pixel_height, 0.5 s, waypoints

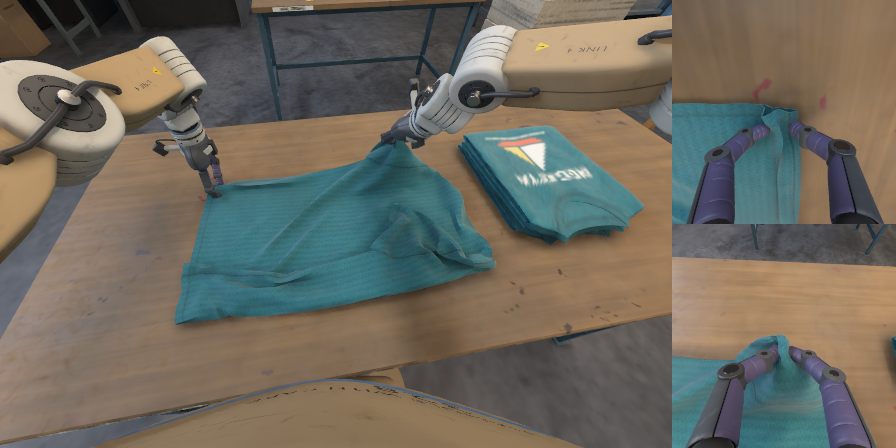R 149 382 530, -11 74 66, 99 0 16, 2, tips 0 -10 147, 0 9 147. L -301 464 456, 0 100 3, -15 -3 99, 21, tips 0 14 146, 0 -24 146. Base. Head 0 54. Camera 481, 0 81 58, 100 0 0

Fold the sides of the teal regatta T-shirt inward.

R395139099500500500498t500527484i500464476 L218185015500500500493t500490500i500499501 B500500500 E500500
